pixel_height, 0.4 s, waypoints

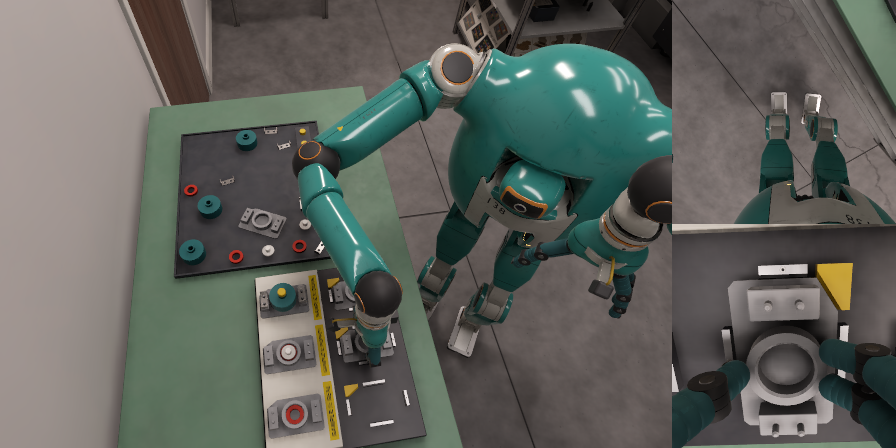R 67 867 268, -1 100 0, -17 0 99, 40, tips 0 -29 145, 12 28 146, -12 28 147. L 356 609 279, 0 100 0, -87 0 49, 126, tips 0 75 145, 12 -74 147, -12 -74 147. Base. Camera 916, 0 85 53, 100 -1 0

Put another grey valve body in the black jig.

R366340044500500500485t500510497i500493498m500492498 L567281307
